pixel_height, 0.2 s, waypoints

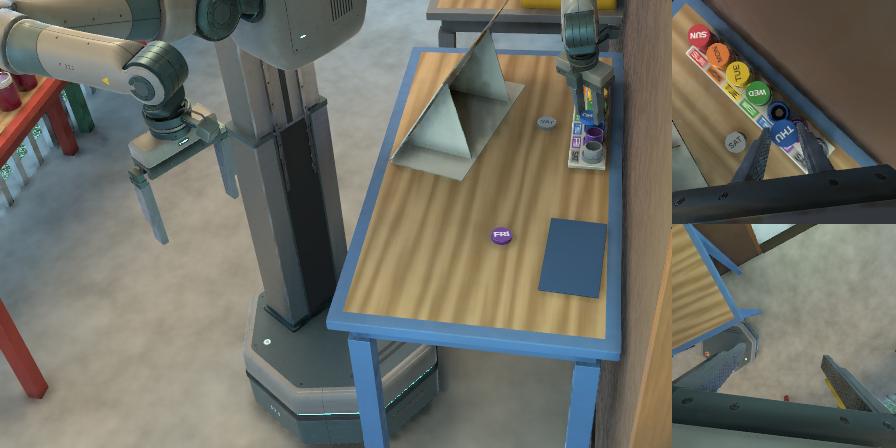R -322 897 1040, 0 100 0, -74 0 -68, 128. L 458 1271 1706, 18 97 15, 62 0 -79, 44. Base. Camera 1356, -8 67 74, 99 11 0

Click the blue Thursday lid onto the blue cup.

R196211459 L595108078500500500491 B500500500
